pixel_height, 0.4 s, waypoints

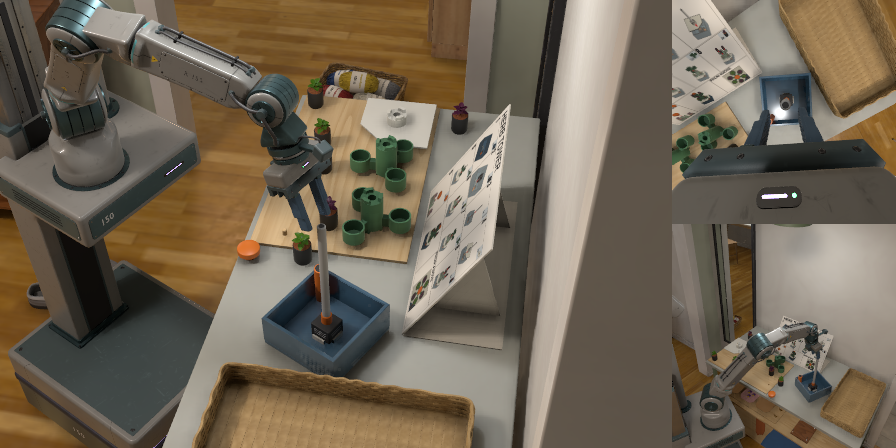R -71 1091 1165, 26 94 -20, -61 0 -79, 40. Camera 1399, -2 69 72, 100 3 0

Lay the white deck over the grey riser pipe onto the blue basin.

R315192305500498500534
